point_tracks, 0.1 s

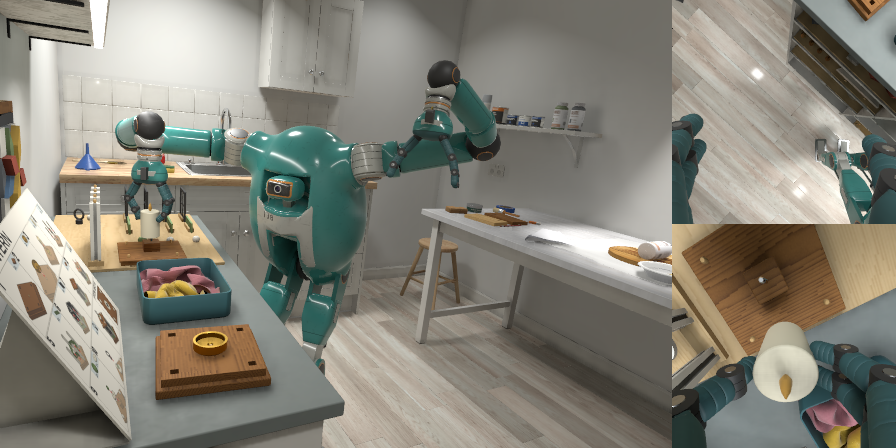R -497 -24 1211, -10 97 24, 99 8 7, 40, tips 0 -29 145, 12 28 146, -12 28 146. L 197 -109 1030, -21 98 -5, -91 -18 36, 126, tips 0 75 145, 12 -74 147, -12 -74 147. Base. Camera 451, 10 -97 -23
0: (148.6, 169.3, 1.182)
1: (137.2, 213.0, 1.209)
2: (160.0, 215.0, 1.213)
3: (0.000, -0.029, 0.145)
4: (0.012, 0.028, 0.146)
5: (-0.012, 0.028, 0.146)
10: (432.4, 123.8, 1.036)
11: (390.8, 170.3, 1.057)
12: (454.1, 179.6, 1.004)
13: (0.000, 0.075, 0.145)
14: (0.012, -0.074, 0.147)
15: (-0.012, -0.074, 0.147)
base: (0.000, 0.000, 0.000)

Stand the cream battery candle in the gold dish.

0: (149.2, 171.7, 1.179)
1: (140.5, 215.8, 1.206)
2: (157.8, 217.2, 1.209)
3: (0.000, -0.013, 0.140)
4: (0.012, 0.016, 0.143)
5: (-0.012, 0.016, 0.143)
10: (432.4, 123.8, 1.036)
11: (390.8, 170.2, 1.057)
12: (454.1, 179.5, 1.004)
